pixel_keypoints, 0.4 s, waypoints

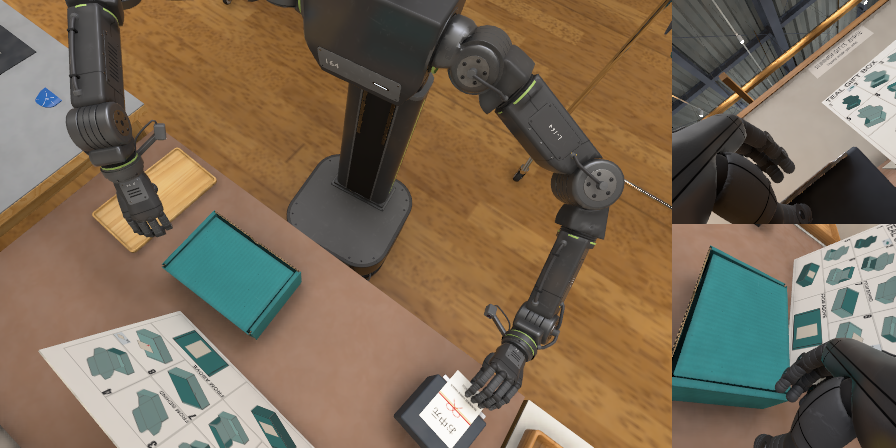R -338 -19 757, -12 29 95, 40 89 -23, 38, tips 13 14 104, 18 65 105, 3 65 105, -11 66 102, -24 67 92. L 256 313 734, -67 73 13, 29 9 95, 28, tips 13 -19 105, 18 -60 105, 3 -60 105, -10 -60 102, -23 -63 92. Base. Camera 861, 6 -42 -91

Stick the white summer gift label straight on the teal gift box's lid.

R304450500322463501331506499t500500500i500500500m500500500r500500500l500499500 L680681499633742490634750510t500491500i500508500m500507500r500510500l500508500 B500499500
